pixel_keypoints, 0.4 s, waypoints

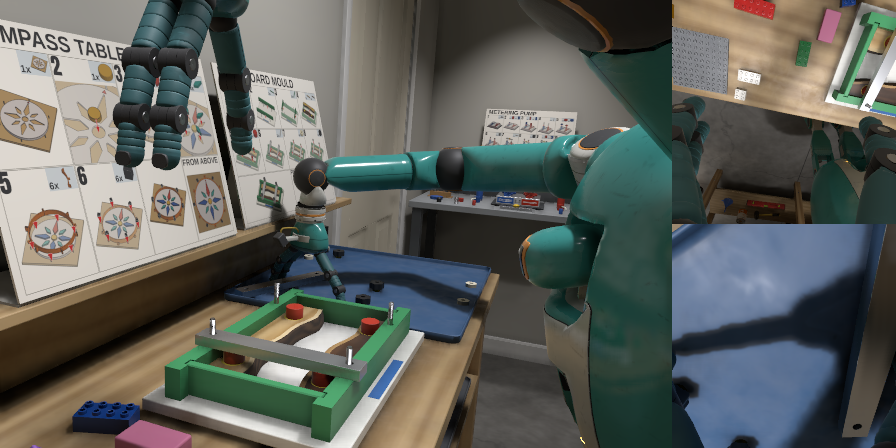R -58 137 1101, -5 98 19, -70 -17 69, 126, tips 0 -96 131, 12 95 133, -12 95 133. L -94 -60 388, -5 98 19, 20 -18 96, 126, tips 0 75 145, 12 -74 147, -12 -74 147. Base. Camera 1218, 5 -98 -19

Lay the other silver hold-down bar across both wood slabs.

R474511497t500516509i500490505m500494504 L368121500 B500500500
